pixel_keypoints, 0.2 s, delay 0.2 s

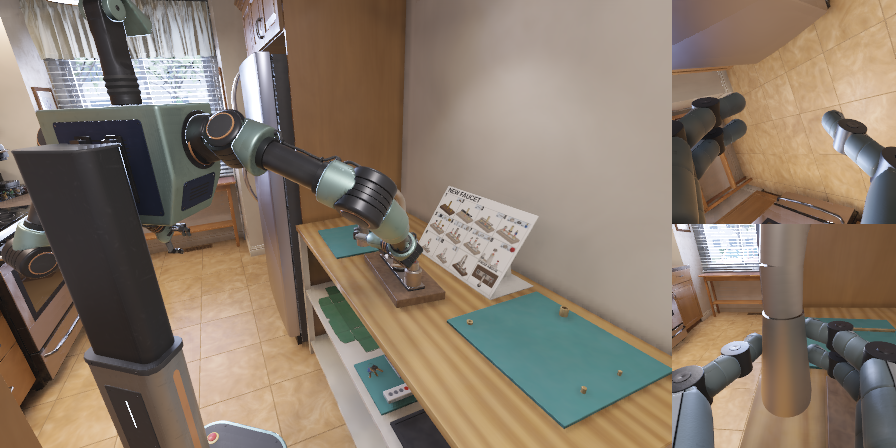R 93 16 1082, -42 -26 87, 90 -22 37, 28, tips 0 -23 145, 12 21 146, -12 24 146. L -630 75 1332, 19 44 88, -8 90 -43, 60, tips 0 39 145, 12 -38 146, -12 -38 146. Base. Camera 1498, -5 -93 -37

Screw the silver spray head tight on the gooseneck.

R555516519524508501531503503t500522491i500483494m500483495 L328507500345541498350511502t500500500i500500500m500500500 B500500500
